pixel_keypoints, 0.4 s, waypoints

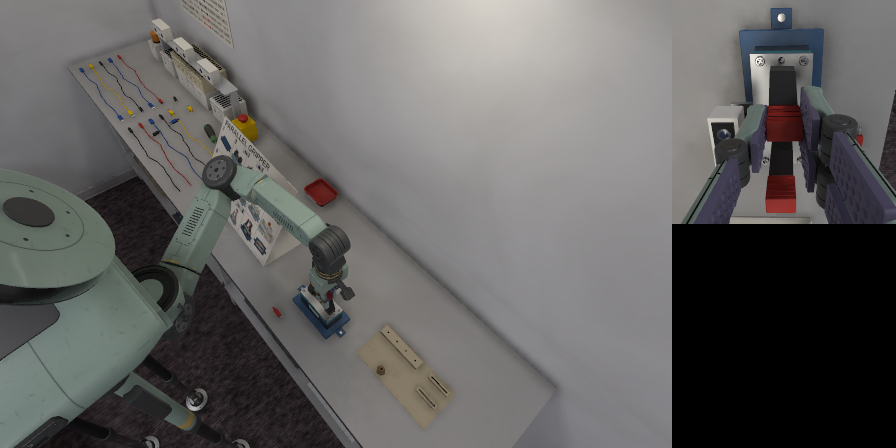R -22 192 1028, -3 59 81, -77 50 -40, 21. Base. Camera 1094, 3 -59 -81

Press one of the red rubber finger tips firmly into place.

R492571498494601494488608502 B500500500
